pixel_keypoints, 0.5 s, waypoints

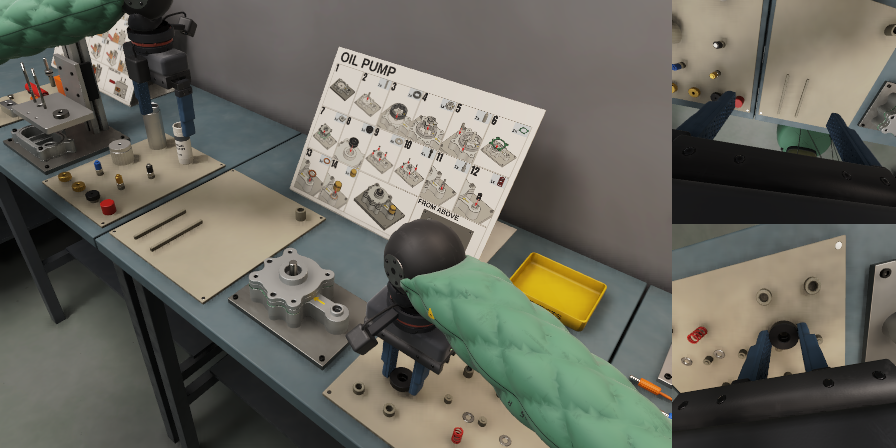R 90 203 693, -3 79 61, -77 -41 49, 32. L -293 -184 891, -3 79 61, 77 41 -49, 110. Base. Camera 1388, 3 -79 -61

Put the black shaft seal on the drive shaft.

R567570462564677477551664455 L318236499354358499309323499 B500500500
